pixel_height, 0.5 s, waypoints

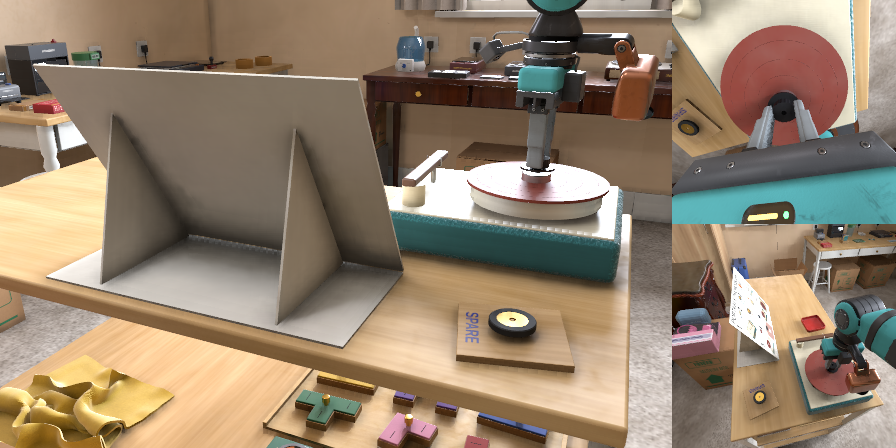R 273 213 805, 0 100 0, 52 0 86, 29. Camera 341, -1 36 93, 100 2 0

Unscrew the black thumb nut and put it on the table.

R494131159500560500471
